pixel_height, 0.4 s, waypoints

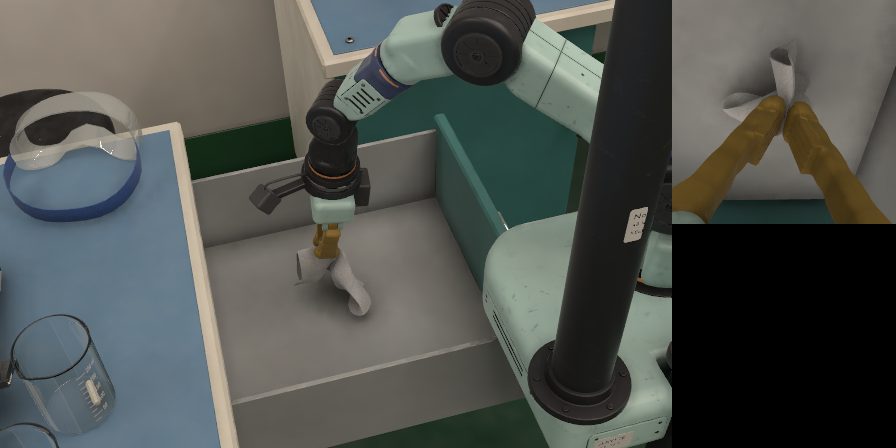R -70 783 746, -13 99 8, -10 -10 99, 2. Camera 889, -5 71 70, 100 7 0

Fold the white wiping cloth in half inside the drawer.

R322246105511504492503
